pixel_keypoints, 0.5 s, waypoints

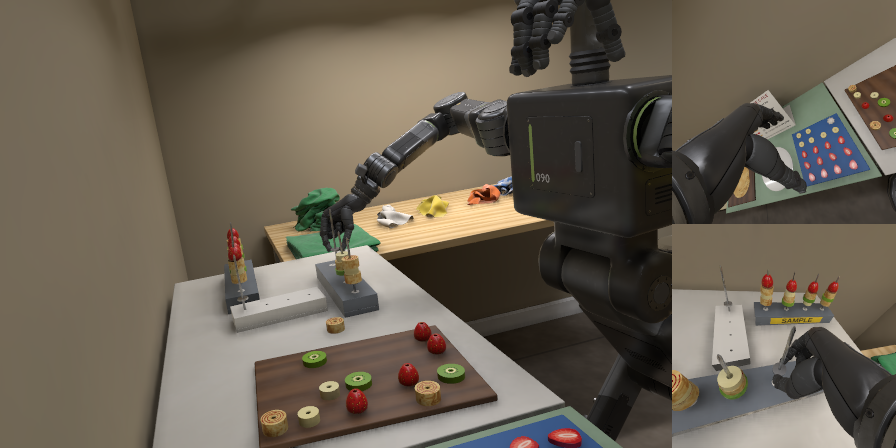R 0 56 1356, -4 98 -17, -94 2 33, 9, tips 15 30 124, 15 64 125, 6 46 63, -10 43 56, -22 42 51. L 231 -166 537, 13 96 23, 92 -20 33, 96, tips 15 12 123, 21 -106 124, 4 -106 125, -13 -107 122, -28 -104 102. Base. Camera 480, -13 -96 -23

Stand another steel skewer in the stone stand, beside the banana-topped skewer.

R502462501504532502496532500t501510497i501489497m500500500r500499500l500500500 L726098500774239500683258500 B500500500
